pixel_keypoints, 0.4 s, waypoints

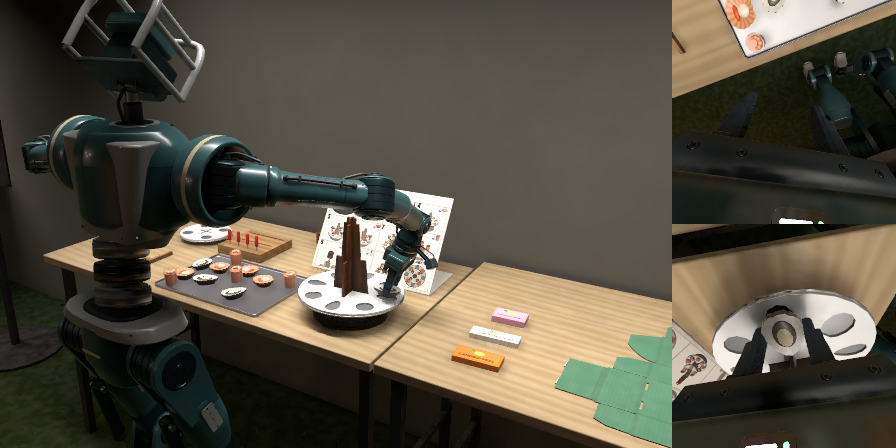R 143 173 1652, -28 85 44, -46 28 -84, 44. L -507 -17 1736, 0 95 32, 42 29 -86, 65. Base. Camera 1543, 0 -95 -32

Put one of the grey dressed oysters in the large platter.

R567540502556589499549602504 L316428500322496500317483500 B500500500
